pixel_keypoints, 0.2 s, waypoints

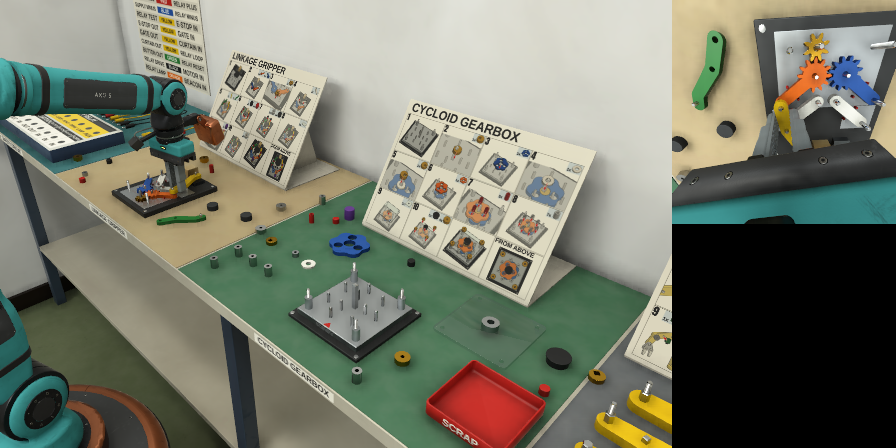R -390 -96 1382, 0 87 50, -82 -29 50, 17. Base. Camera 1498, 0 -87 -50

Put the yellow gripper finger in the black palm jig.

R336374502345444505340441499
